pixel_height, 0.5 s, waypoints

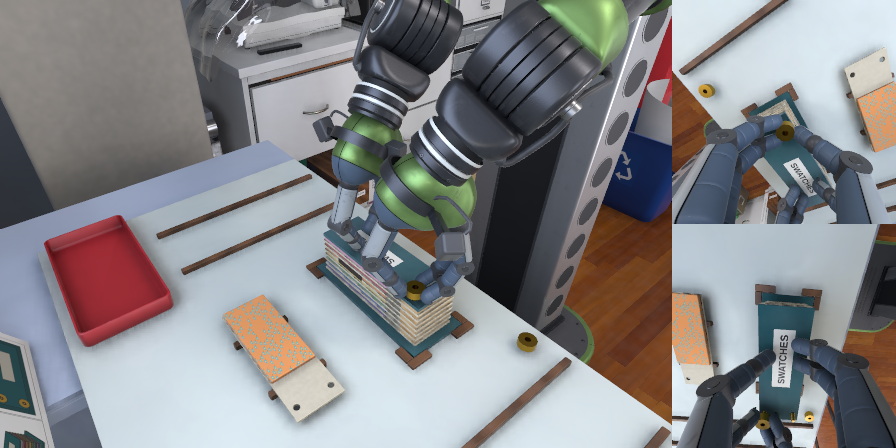R 27 352 450, 0 100 0, 69 0 73, 17, tips 0 -17 145, 12 16 146, -12 17 146. L 74 348 355, 1 100 1, -100 1 -3, 10, tips 0 18 145, 12 -10 146, -12 -8 146. Base. Camera 446, -2 60 80, 100 3 0

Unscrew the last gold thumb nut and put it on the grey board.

R366233092500500500502t500500499i500501500m500500500 L415284098499467501490t500494498i500503499m500504499 B500500500
